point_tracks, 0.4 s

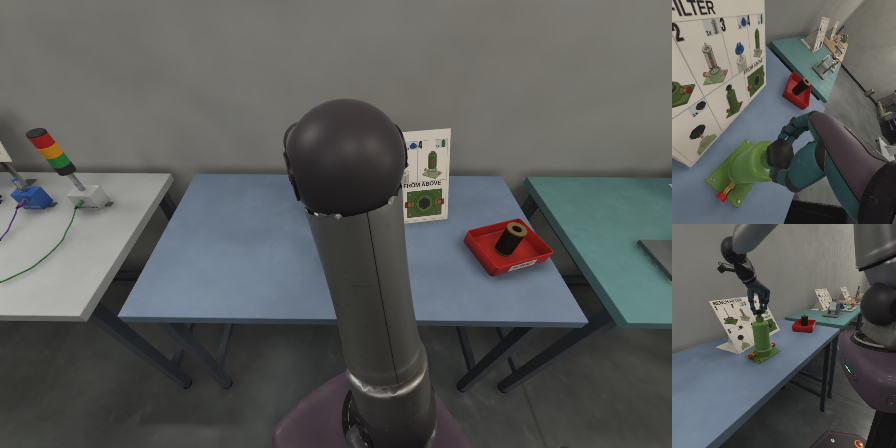R 44 -46 752, 0 68 74, 98 -14 13, 42, tips 15 18 124, 24 75 125, 6 76 125, -10 43 55, -22 42 51. Base. Camera 742, 0 -68 -73
0: (354.7, 166.4, 0.664)
1: (340.3, 206.5, 0.748)
2: (363.9, 203.4, 0.756)
3: (0.015, 0.018, 0.124)
4: (0.024, 0.075, 0.125)
5: (0.006, 0.076, 0.125)
6: (-0.010, 0.043, 0.055)
7: (-0.022, 0.042, 0.051)
base: (0.000, 0.000, 0.000)

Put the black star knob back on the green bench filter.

0: (354.7, 166.3, 0.664)
1: (345.9, 200.5, 0.763)
2: (358.9, 209.8, 0.740)
3: (0.019, 0.056, 0.112)
4: (0.021, 0.056, 0.120)
5: (0.006, 0.056, 0.119)
6: (-0.010, 0.044, 0.055)
7: (-0.022, 0.042, 0.050)
